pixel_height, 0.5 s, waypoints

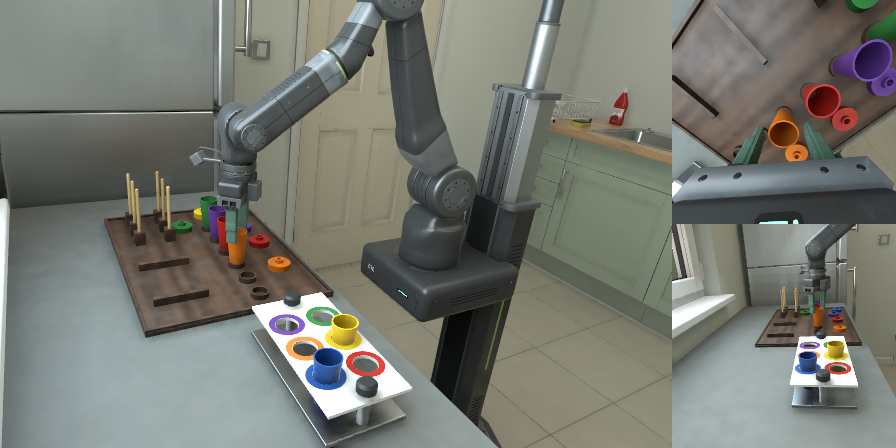R -165 435 951, 0 100 0, 14 0 99, 56. Base. Camera 523, 4 39 92, 100 -9 0

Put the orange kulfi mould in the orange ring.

R236232084500501500460 B500500500
